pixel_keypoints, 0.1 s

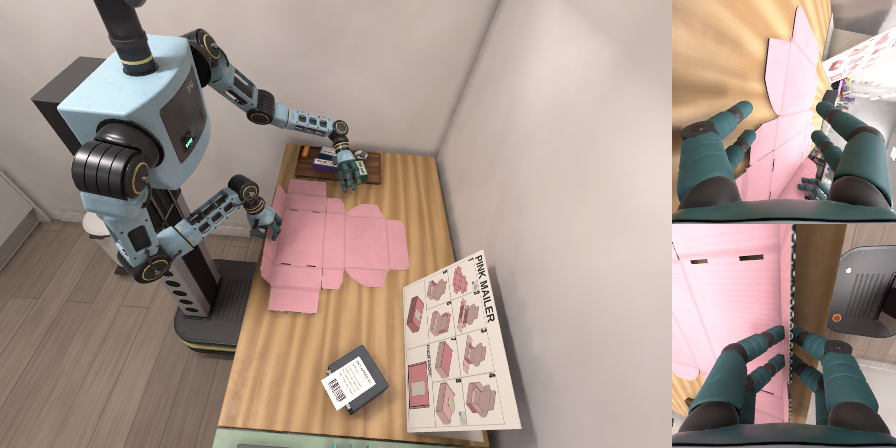R -213 32 1089, 23 60 76, -97 12 20, 0, tips 19 -4 130, 19 8 131, -19 8 131, -19 -4 131. L 59 -148 1236, 24 97 -10, 18 -15 -97, 65, tips 19 41 131, 19 -40 131, -19 -41 132, -19 40 131. Base. Camera 950, 6 -61 -79

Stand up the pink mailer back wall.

R422468473442502474434504476t500520488i500469479m500468480r500529480 L507406512519442510514452499i500500500m500500500r500500500 B500500500
